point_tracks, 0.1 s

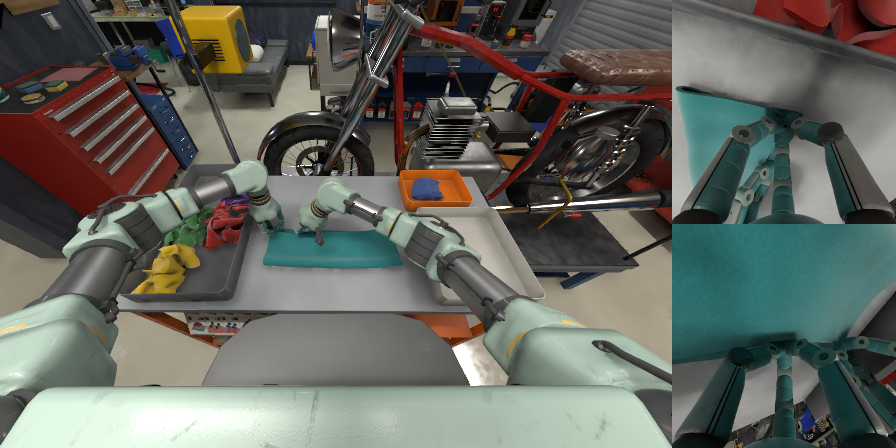R -119 23 784, -47 44 77, -85 -47 -24, 0, tips 0 -5 145, 5 3 147, -5 4 147. L -219 18 770, 0 61 79, -71 -56 43, 0, tips 0 9 147, 3 -4 146, -6 -6 146. Base. Head 0 52. Camera 1532, 0 -61 -79
0: (314.5, 213.3, 0.692)
1: (303.4, 230.8, 0.786)
2: (298.4, 228.2, 0.782)
3: (0.000, -0.005, 0.145)
4: (0.005, 0.003, 0.147)
5: (-0.005, 0.004, 0.147)
10: (262.4, 204.6, 0.675)
11: (269.7, 226.6, 0.774)
12: (273.1, 229.9, 0.765)
13: (0.000, 0.009, 0.147)
14: (0.003, -0.004, 0.146)
15: (-0.006, -0.006, 0.146)
base: (0.000, 0.000, 0.000)
head: (-0.002, 0.907)

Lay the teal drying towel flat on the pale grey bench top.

0: (314.5, 213.4, 0.692)
1: (309.3, 234.0, 0.793)
2: (292.4, 225.1, 0.776)
3: (0.000, 0.023, 0.124)
4: (-0.031, -0.018, 0.110)
5: (0.031, -0.018, 0.109)
10: (262.5, 204.7, 0.677)
11: (268.7, 225.6, 0.779)
12: (274.1, 230.9, 0.765)
13: (0.000, -0.009, 0.137)
14: (-0.015, 0.009, 0.131)
15: (0.013, 0.007, 0.132)
base: (0.000, 0.000, -0.001)
